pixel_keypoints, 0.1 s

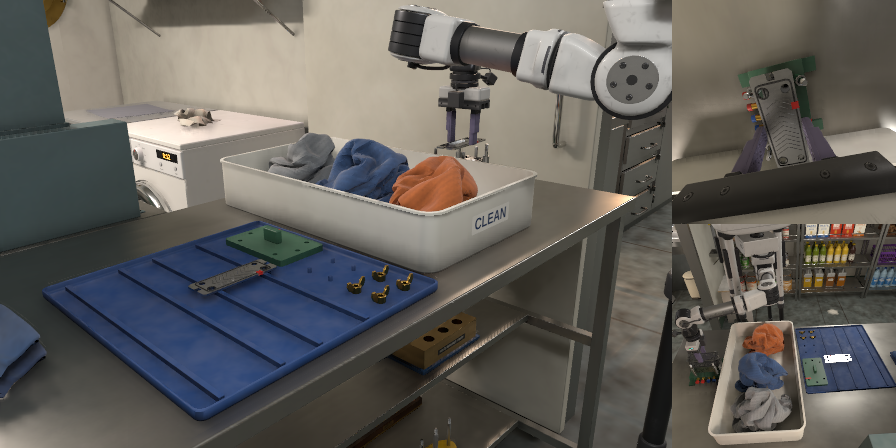R 301 -205 1379, 2 94 33, 72 21 -66, 49. Base. Camera 403, -3 -94 -33

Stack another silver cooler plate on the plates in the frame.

R626305504614379501635383507 B500500500
